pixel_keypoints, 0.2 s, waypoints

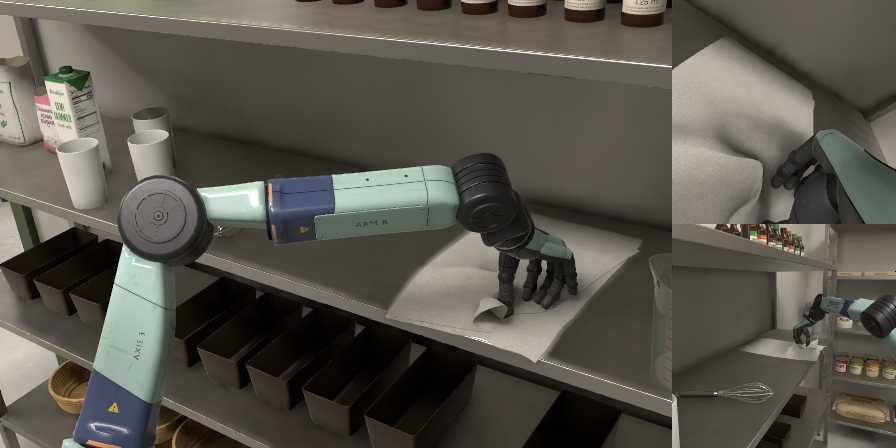R 272 103 1109, 7 88 46, 79 -33 51, 35, tips 14 6 124, 21 53 125, 4 60 125, -12 53 122, -28 90 109. Camera 640, -8 -88 -46

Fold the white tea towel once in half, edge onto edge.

R694499504678619505702599502t501502500i500495499m500496500r500495500l500500500
